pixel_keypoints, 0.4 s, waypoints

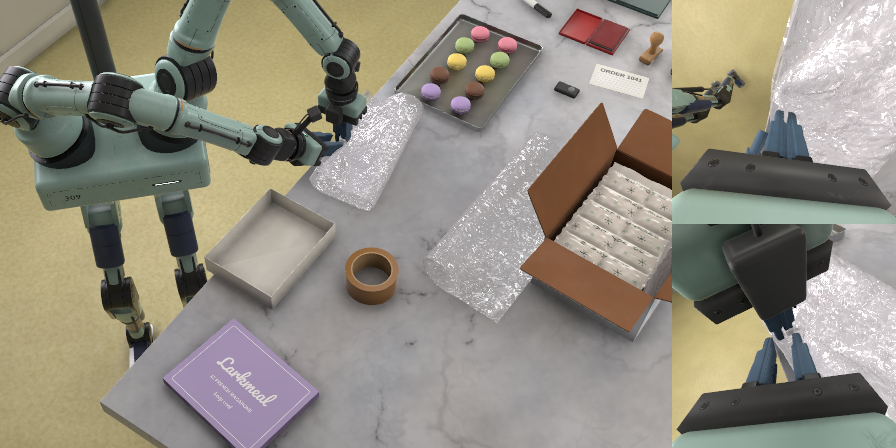R -10 -177 1984, 61 -8 79, 67 59 -46, 25. L 16 -195 1999, 3 62 78, 87 37 -32, 4. Camera 2392, 0 -61 -79

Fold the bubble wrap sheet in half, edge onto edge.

R459381501487371502502390500 L508312501509371503501367501
